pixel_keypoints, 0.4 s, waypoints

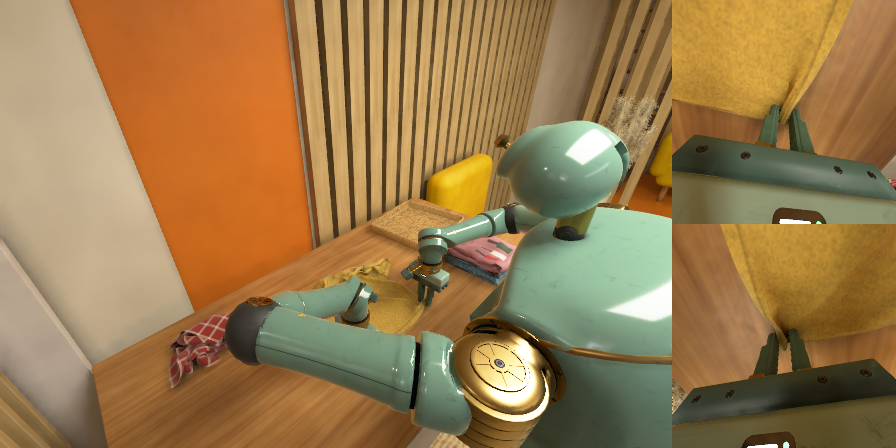R 276 235 967, 4 88 48, -66 -33 67, 16. L 59 340 814, 9 85 52, 66 33 -67, 16. Base. Camera 1477, -6 -87 -50

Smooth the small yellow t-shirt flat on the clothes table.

R589563504589613507582607500 L518644506524695509517686503 B500500500
